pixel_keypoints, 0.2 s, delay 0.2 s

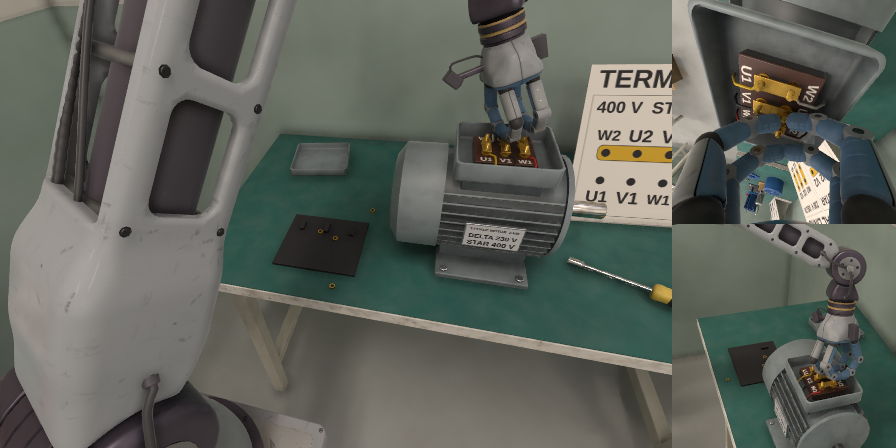R 293 -142 566, 38 79 47, 2 -52 86, 5, tips 18 -10 131, 18 10 131, -18 6 130, -18 -6 130. Base. Camera 535, -7 -73 -68

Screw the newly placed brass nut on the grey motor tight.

R672253507681373498680367489t500504498i500493497m500497498r500503498 B500500500
